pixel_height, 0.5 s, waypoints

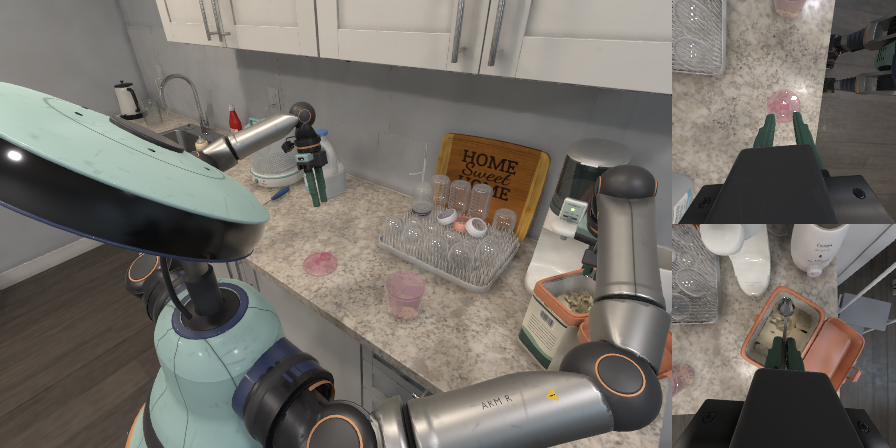R 462 478 505, 27 93 24, 65 0 -76, 6. L -70 495 850, 13 97 -21, -53 -11 -84, 24. Camera 719, -3 56 83, 100 5 0

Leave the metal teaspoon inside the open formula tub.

R582292186504500497494 L319199224
